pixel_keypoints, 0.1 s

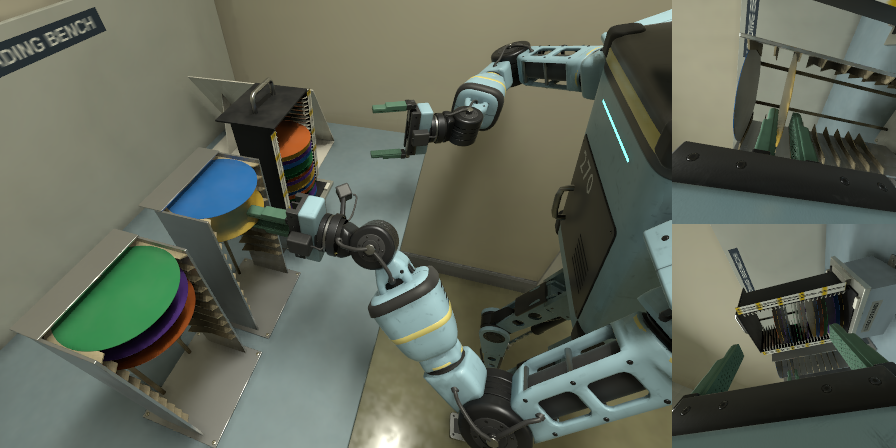R 96 -214 789, -100 8 -1, 5 68 73, 110. L -136 -12 577, -95 -20 25, 5 68 73, 16. Base. Camera 694, -4 -68 -73

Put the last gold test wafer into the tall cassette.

R590357500 L485510500422495490419482510 B500500500
